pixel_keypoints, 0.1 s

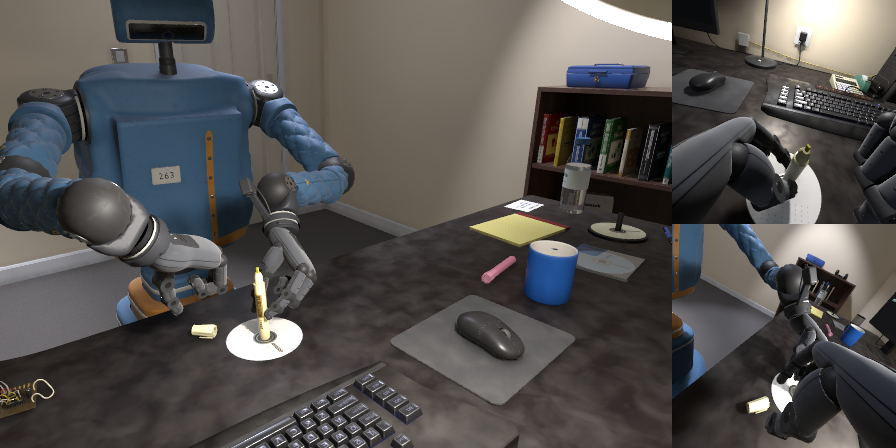R -206 108 668, -7 84 54, 76 -31 57, 24, tips 17 18 124, 26 74 125, 6 44 75, -13 40 66. L -107 131 708, -44 85 -29, -86 -31 40, 4, tips 16 -30 123, 24 -58 125, 6 -44 68, -13 -42 60. Camera 407, -1 -94 -33

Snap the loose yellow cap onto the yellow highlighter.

R360509543353622520372605526t500502499i500495500m500500499r500500500 L466525500426620499437628501t501495499i500504499m500500499r500500500
